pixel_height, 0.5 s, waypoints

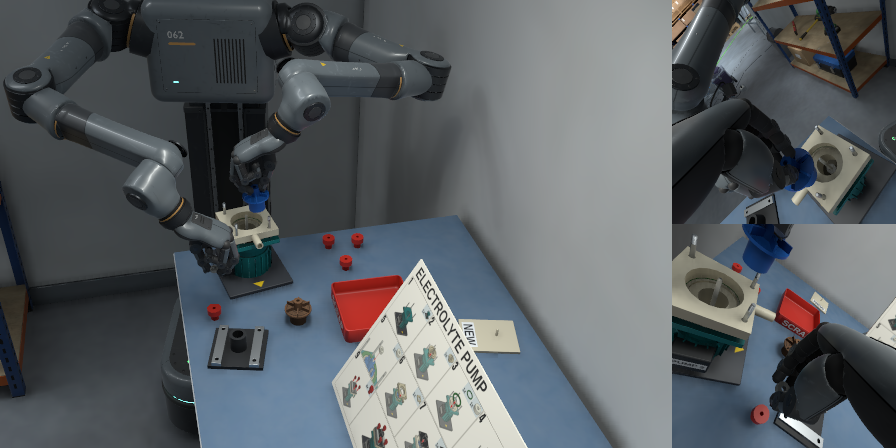R -216 948 1194, 0 100 2, 100 0 4, 10, tips 16 32 123, 24 57 124, 6 59 124, -14 43 57. L -144 833 1309, 1 100 1, 100 -1 5, 8, tips 17 -34 123, 25 -59 125, 6 -57 125, -14 -43 56. Base. Camera 1066, 1 58 82, 100 -2 0

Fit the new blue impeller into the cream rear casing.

R214264118500500500490t501508498i500499500m500495498r500500499 L244188207500500501492t501484495i499507497m500508496r500500500 B500500500
